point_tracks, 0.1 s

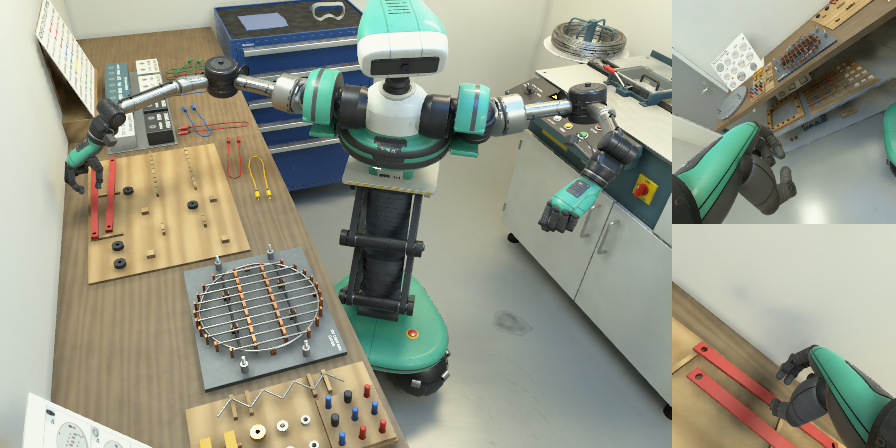R -681 -104 1524, -1 79 61, -92 24 -32, 28, tips 15 25 125, 24 68 126, 6 68 126, -10 40 66, -21 39 59. L 505 13 1276, -2 78 62, 86 -30 41, 5, tips 18 -32 106, 18 -61 108, 6 -44 74, -10 -41 66, -22 -39 59. Base. Camera 965, 1 -78 -63
0: (76.1, 147.2, 1.451)
1: (97.3, 183.4, 1.532)
2: (78.8, 187.2, 1.516)
3: (0.015, 0.025, 0.125)
4: (0.024, 0.068, 0.126)
5: (0.006, 0.068, 0.126)
6: (-0.010, 0.040, 0.066)
7: (-0.021, 0.039, 0.059)
10: (567.9, 185.7, 1.202)
11: (557.1, 226.9, 1.281)
12: (549.5, 230.2, 1.271)
13: (0.018, -0.032, 0.106)
14: (0.018, -0.061, 0.108)
15: (0.006, -0.044, 0.074)
16: (-0.010, -0.041, 0.066)
17: (-0.022, -0.039, 0.059)
base: (0.000, 0.000, 0.000)

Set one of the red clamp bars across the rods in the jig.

0: (72.1, 146.0, 1.456)
1: (93.1, 182.2, 1.537)
2: (74.5, 185.6, 1.522)
6: (-0.010, 0.040, 0.067)
10: (568.1, 185.9, 1.202)
11: (557.3, 227.1, 1.281)
12: (549.6, 230.4, 1.271)
15: (0.006, -0.043, 0.074)
16: (-0.010, -0.040, 0.065)
17: (-0.021, -0.040, 0.058)
